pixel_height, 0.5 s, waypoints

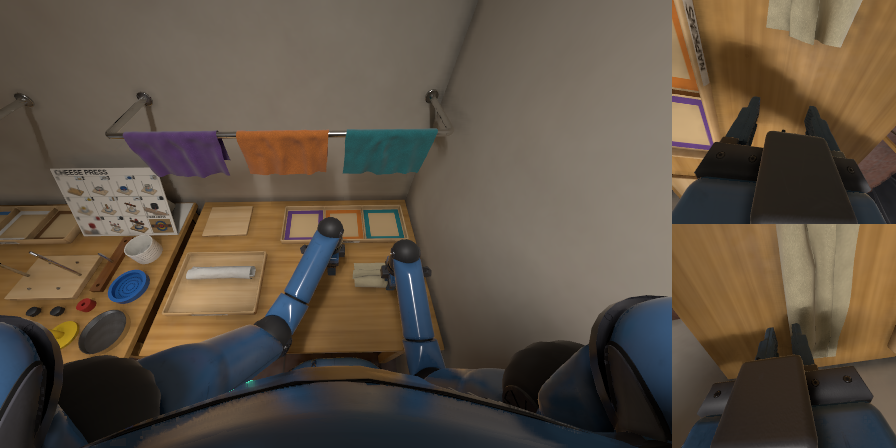R 192 776 308, 0 100 0, 0 0 100, 23. L -16 773 384, 0 100 0, 0 0 -100, 66. Base. Camera 857, 0 81 59, 100 0 0

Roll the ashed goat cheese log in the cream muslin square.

R388282078500500500495 L331263085
